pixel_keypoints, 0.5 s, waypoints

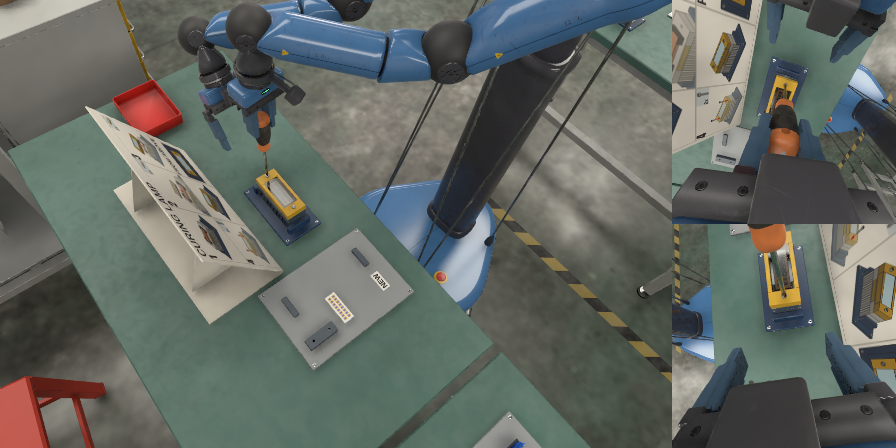R -207 -205 1093, 33 78 53, -76 55 -34, 92. L -148 -196 953, -6 50 87, 70 -60 39, 31. Base. Camera 1824, 5 -48 -88

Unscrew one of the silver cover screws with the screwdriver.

R383290500428346500388382500 L419287504427348499424359509 B500500500
